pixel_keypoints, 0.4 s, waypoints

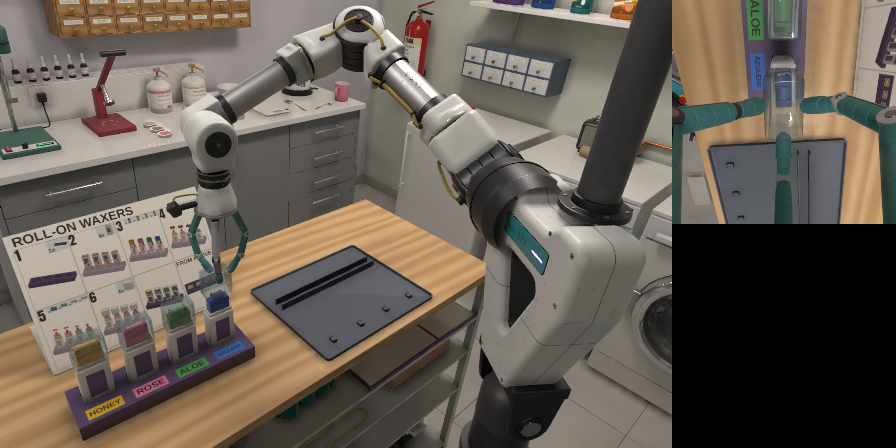R -239 98 1006, -7 86 51, -15 -51 85, 34, tips 0 -25 198, 21 12 198, -19 10 198. Base. Camera 811, 6 -87 -49

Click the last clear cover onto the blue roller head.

R381501506383584512385568499t501517496i477483490m518489493 B500500500
